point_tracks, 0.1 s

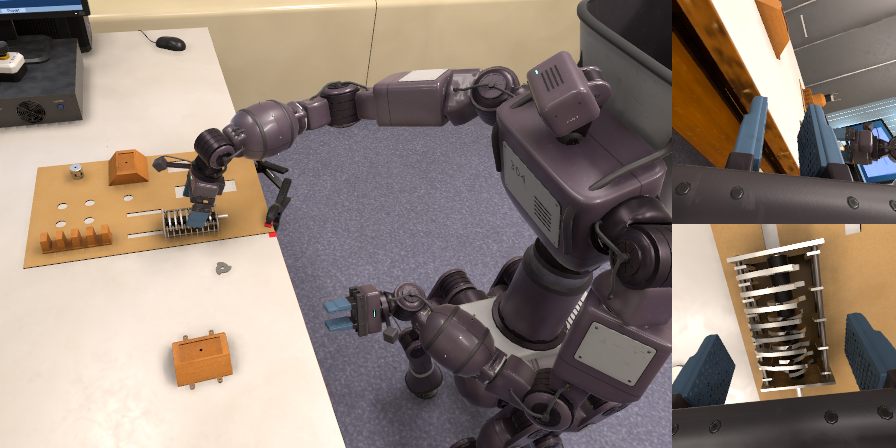R -337 -40 1280, -41 72 56, -27 -68 68, 94. L -9 195 1141, -95 14 -27, -7 -96 -27, 29. Camera 1734, 8 -72 -69
0: (207.0, 166.5, 1.213)
1: (195.2, 222.3, 1.241)
2: (190.6, 190.5, 1.319)
10: (383.4, 304.9, 1.174)
11: (329.8, 304.8, 1.135)
12: (331.4, 326.0, 1.148)

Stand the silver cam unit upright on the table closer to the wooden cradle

0: (204.2, 174.2, 1.228)
1: (192.9, 229.3, 1.256)
2: (187.9, 197.5, 1.333)
10: (383.3, 304.9, 1.174)
11: (329.8, 304.8, 1.135)
12: (331.4, 325.9, 1.148)
